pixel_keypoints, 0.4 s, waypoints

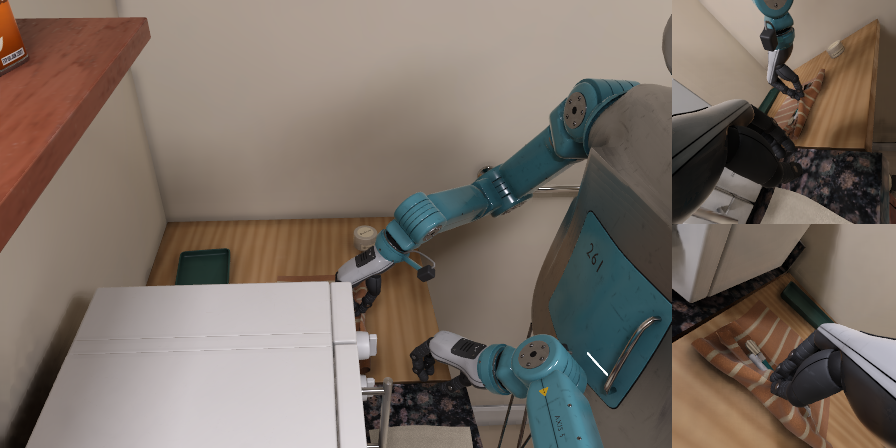R 41 159 1023, 1 80 60, -100 4 -3, 0, tips 13 40 123, 20 50 125, 4 50 123. L 159 241 851, -18 67 72, 72 59 -37, 18, tips 15 -31 125, 21 -63 126, 4 -63 125. Base. Camera 1704, 0 -80 -60

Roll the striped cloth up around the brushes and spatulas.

R521551500527623500513625499t504516494i499485493m500498499 L627669499610743498589715500t500501500i500500500m500500500 B500500500
